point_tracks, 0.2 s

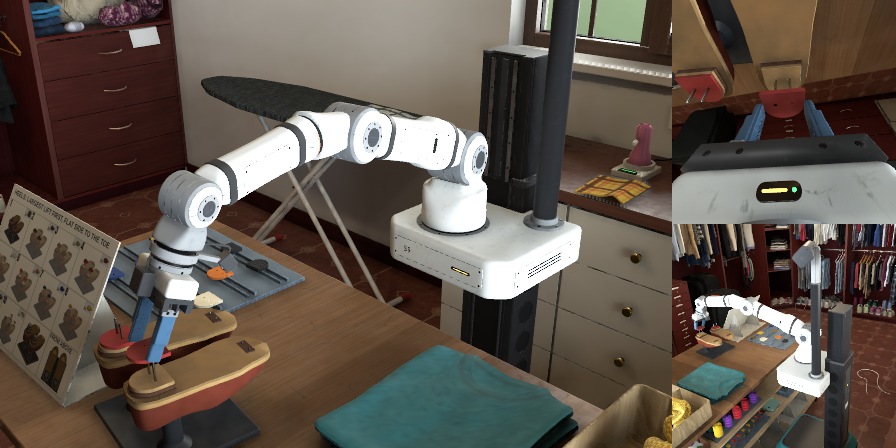R -278 174 1092, -32 93 15, 59 32 -74, 54. Base. Camera 806, -2 -91 -41
0: (168.3, 266.4, 1.074)
1: (134.5, 331.5, 1.119)
2: (154.9, 354.0, 1.064)
base: (0.000, 0.000, 0.000)

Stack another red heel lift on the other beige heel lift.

0: (169.3, 269.3, 1.075)
1: (136.2, 335.1, 1.117)
2: (153.5, 355.0, 1.069)
